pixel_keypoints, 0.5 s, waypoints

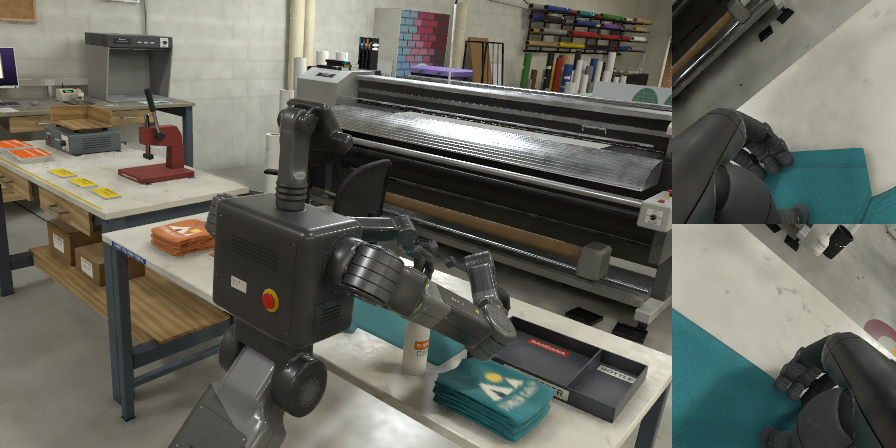R 425 271 1707, -7 95 32, 68 -19 71, 33, tips 15 22 125, 21 71 125, 4 70 125, -12 71 122, -28 73 109. L 276 187 1934, -6 95 31, -68 19 -71, 37, tips 15 -21 125, 21 -73 126, 4 -73 126, -12 -73 122, -28 -75 109. Base. Camera 778, 6 -95 -31

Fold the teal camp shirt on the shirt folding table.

R650585496641645500647640492t500509500i500490500m500490500r500490500l500490500 L585536497578590500584585493t500491500i500510500m500510500r500510500l500509500 B500500500
